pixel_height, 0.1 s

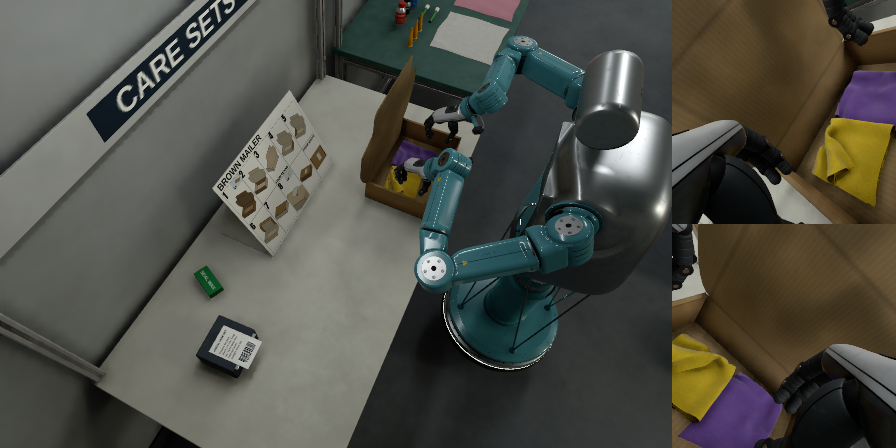R 331 1066 982, 0 100 0, -90 0 43, 38, tips 15 20 125, 21 73 125, 4 74 125. L 232 1082 803, -4 100 -3, 69 0 -72, 53, tips 15 -13 124, 21 -81 125, 4 -81 125. Base. Camera 1228, 0 85 52, 100 0 0

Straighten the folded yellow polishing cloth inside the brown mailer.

R438136162500500500501t500500500i500500500m500501500 L410181133498533503501t500501500i500499500m500500500
